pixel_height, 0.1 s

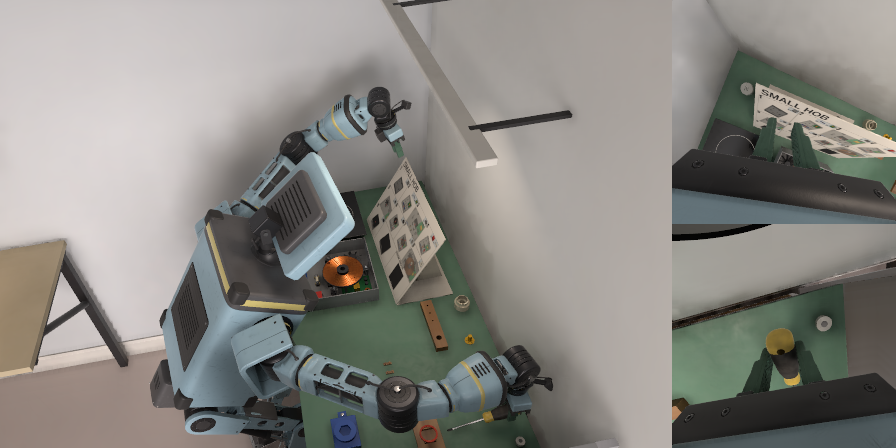R 346 1394 733, 0 100 -1, 14 -1 -99, 32. L 119 1101 1502, 28 96 9, 36 -1 -93, 22. Base. Camera 1454, -5 68 73, 100 8 0

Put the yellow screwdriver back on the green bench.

R509413034500499499497 L397150353 B500500500
